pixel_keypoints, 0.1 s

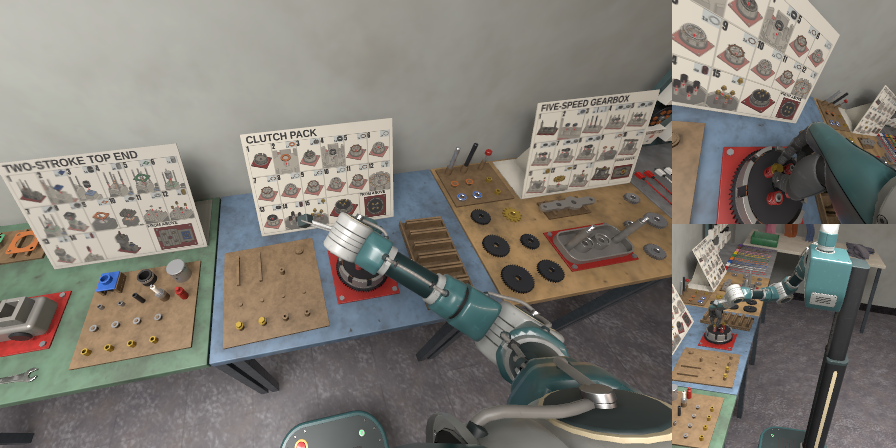R 52 58 736, 1 59 80, 40 -74 54, 4, tips 14 33 125, 16 59 126, 6 45 63, -10 43 56, -22 41 51. Base. Head -11 53. Camera 1529, 0 -60 -80

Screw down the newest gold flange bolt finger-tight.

R522489498519540495519524503t500495500i499506500m500500502r500499501l501499500 B500500500
